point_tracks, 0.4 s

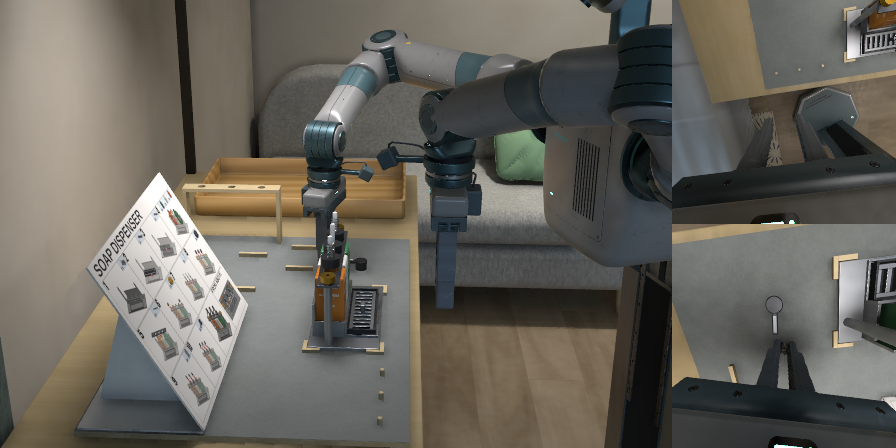R -21 76 1977, 1 93 37, -33 35 -88, 13. L 154 96 1375, 1 93 37, 7 -37 93, 40. Base. Camera 1661, -1 -93 -37
0: (324.1, 205.1, 1.933)
1: (327.5, 257.0, 1.992)
2: (322.1, 263.2, 1.963)
10: (446.4, 211.9, 1.330)
11: (442.7, 281.7, 1.402)
12: (443.9, 299.9, 1.347)
base: (0.000, 0.000, 0.000)

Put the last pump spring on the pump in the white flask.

0: (323.3, 182.8, 1.917)
1: (326.5, 236.2, 1.974)
2: (321.6, 241.4, 1.948)
10: (446.5, 211.8, 1.330)
11: (442.7, 281.5, 1.403)
12: (444.0, 299.8, 1.347)
